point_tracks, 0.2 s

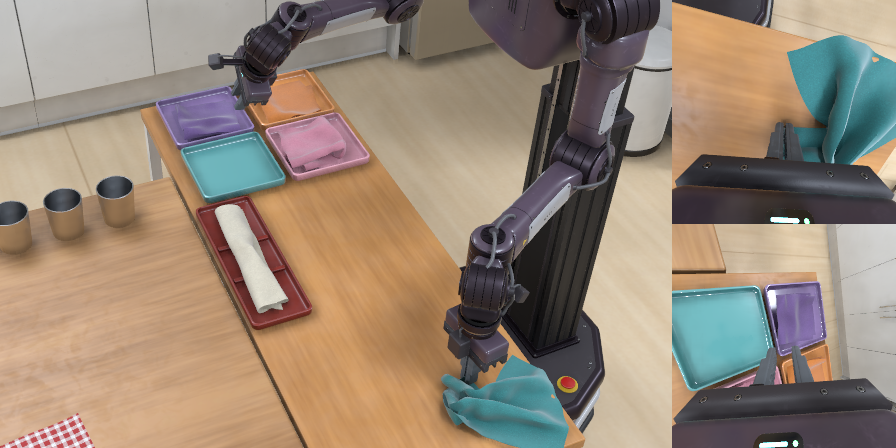R -198 -257 2079, -35 36 87, -23 -93 29, 22. L 224 253 1712, -2 75 67, 52 58 -63, 2. Base. Camera 1339, 3 -74 -67
0: (254.7, 68.5, 1.975)
1: (240.1, 106.2, 2.073)
2: (236.0, 88.0, 2.085)
10: (476.6, 324.9, 1.632)
11: (472.3, 377.7, 1.705)
12: (464.5, 369.0, 1.719)
base: (0.000, 0.000, 0.000)

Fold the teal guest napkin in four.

0: (254.7, 68.6, 1.975)
1: (240.1, 106.3, 2.073)
2: (235.9, 88.1, 2.085)
10: (476.8, 326.2, 1.634)
11: (473.0, 379.1, 1.707)
12: (464.4, 369.5, 1.722)
